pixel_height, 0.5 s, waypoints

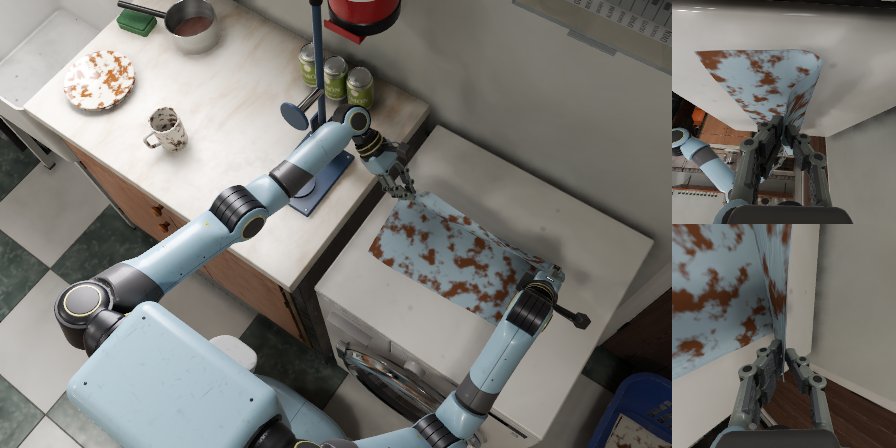R 381 1330 487, 43 69 58, 40 -72 56, 2. L 81 1328 690, 55 71 -44, 59 4 81, 3. Camera 1432, -6 90 42, 100 7 0

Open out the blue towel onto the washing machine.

R535302058508499495498 L397217064493519512502
